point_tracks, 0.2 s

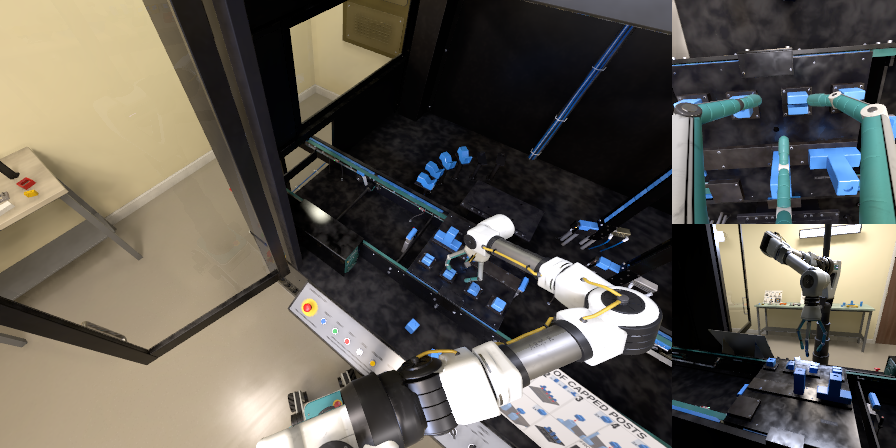R 486 180 1101, 0 56 83, -28 -79 54, 68, tips 0 -40 199, 35 21 200, -35 20 199. Base. Camera 1276, -1 -57 -82
0: (472.3, 254.8, 1.002)
1: (466.1, 279.4, 1.077)
2: (454.2, 259.6, 1.124)
3: (0.000, -0.040, 0.199)
4: (0.035, 0.021, 0.200)
5: (-0.035, 0.020, 0.199)
base: (0.000, 0.000, 0.000)

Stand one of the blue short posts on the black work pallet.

0: (461.1, 268.2, 0.987)
1: (455.0, 292.3, 1.062)
2: (444.0, 271.5, 1.110)
4: (0.036, 0.021, 0.199)
